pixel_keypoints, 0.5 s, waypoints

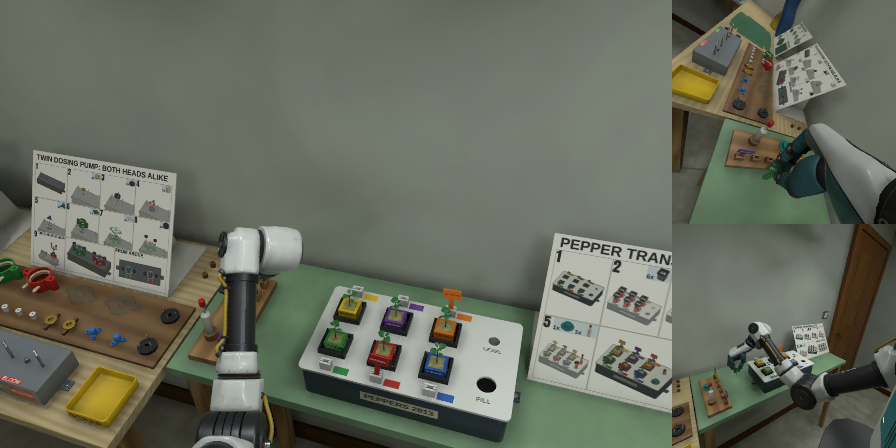R -178 151 1151, 2 75 66, -73 -43 53, 0, tips 15 38 124, 24 50 126, 6 52 125, -10 42 56, -22 42 51. Base. Camera 997, -6 -78 -63

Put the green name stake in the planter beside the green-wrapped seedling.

R439563451447638451444622459t502513495i498492497m500495497r500500500l501499500
